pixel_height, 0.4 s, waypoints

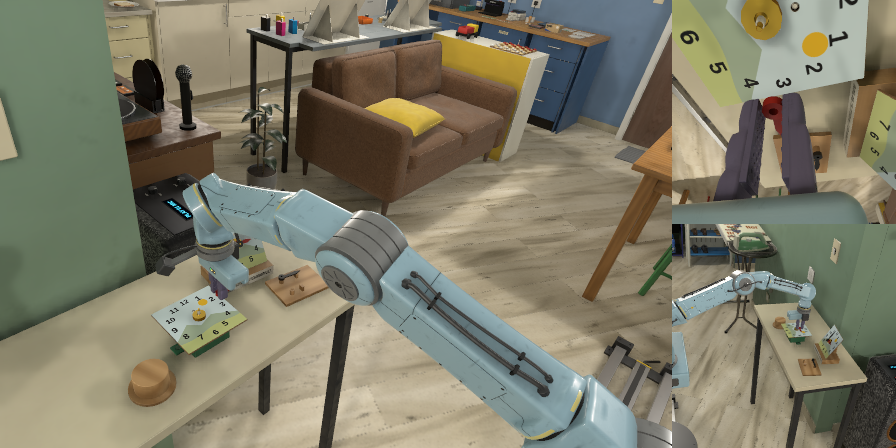R -170 628 693, 0 100 0, -71 0 71, 14. Base. Camera 729, 5 55 83, 100 -10 0

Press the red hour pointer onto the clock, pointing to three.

R194293104500497500486 B500500500
